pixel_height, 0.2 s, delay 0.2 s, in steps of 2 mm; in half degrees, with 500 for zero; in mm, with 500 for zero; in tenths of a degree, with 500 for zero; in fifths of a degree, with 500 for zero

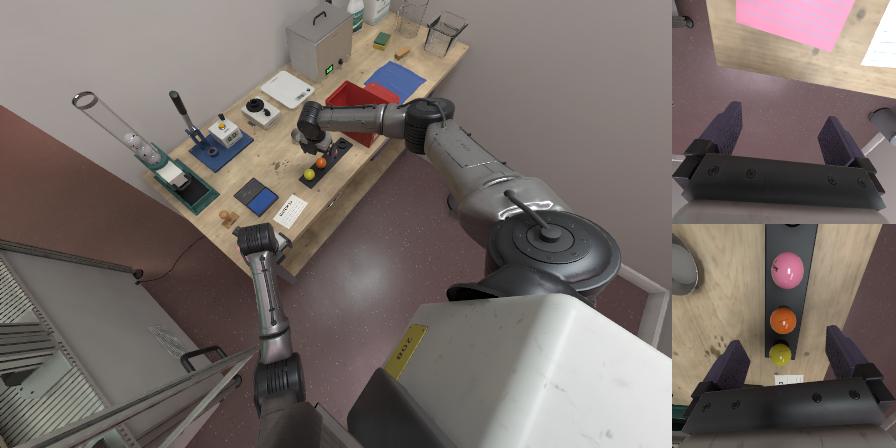R -62 675 547, 5 99 13, 92 0 -40, 94. L -191 695 163, 0 100 0, 63 0 78, 94. Base. Head -51 69. Camera 1684, 0 93 36, 100 0 0

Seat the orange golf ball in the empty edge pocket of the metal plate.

R319155489500501500468 L275255494
